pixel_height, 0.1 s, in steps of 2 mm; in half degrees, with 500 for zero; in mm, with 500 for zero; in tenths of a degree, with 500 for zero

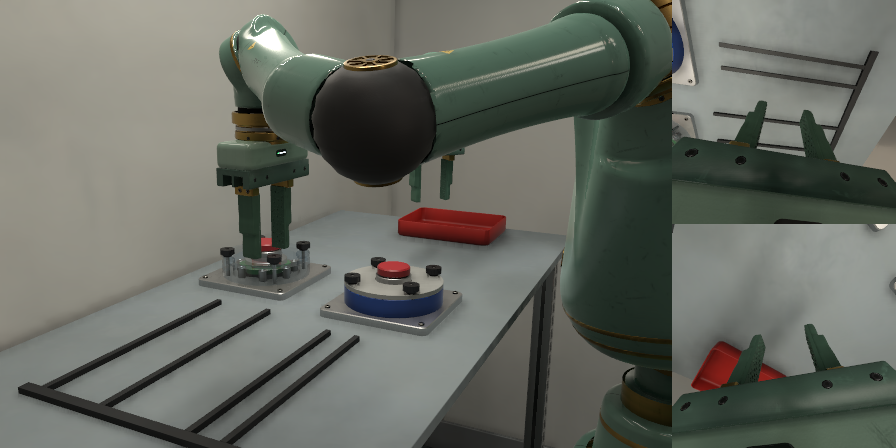R 174 247 1257, 0 100 0, -92 0 -38, 50. L -81 211 780, 0 100 0, -54 0 -84, 42. Base. Camera 1195, 0 24 97, 100 0 0

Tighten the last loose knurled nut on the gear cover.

done
